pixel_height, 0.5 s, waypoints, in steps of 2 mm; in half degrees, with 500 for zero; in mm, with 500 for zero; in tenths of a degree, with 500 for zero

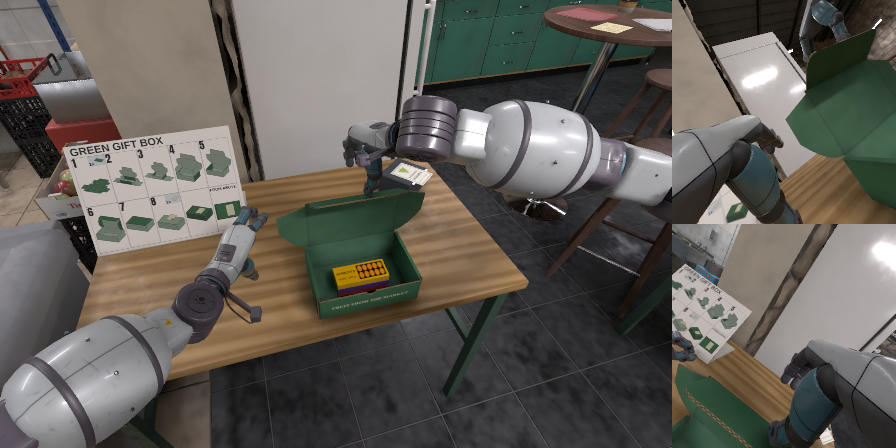R 49 441 637, -10 96 25, -36 -27 89, 64, tips 22 16 153, 30 100 154, 6 101 155. L -197 600 573, 10 71 70, -11 71 -70, 119, tips 21 14 152, 30 -130 154, 6 -130 155. Base. Camera 1505, -1 68 73, 100 1 0

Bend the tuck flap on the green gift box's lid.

R359198497475500489501t500499499i500500500m500500500 L256245452500500500500t500500500i500500500m500500500 B500500500
